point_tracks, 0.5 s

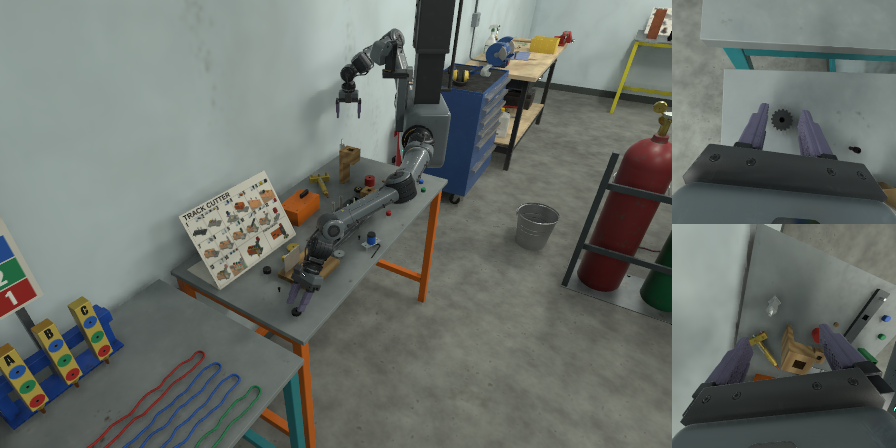R 63 -546 2150, 1 82 57, 100 2 -5, 94. L -133 269 1437, -39 91 11, -73 -38 57, 43. Base. Camera 1079, -1 -82 -57
0: (347.6, 90.4, 2.082)
1: (336.1, 114.2, 2.153)
2: (358.8, 114.4, 2.147)
10: (309.0, 270.8, 1.424)
11: (289.0, 298.6, 1.455)
12: (301.8, 307.7, 1.419)
base: (0.000, 0.000, 0.000)

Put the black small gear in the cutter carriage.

10: (309.7, 275.4, 1.436)
11: (289.9, 302.8, 1.467)
12: (302.5, 312.0, 1.432)
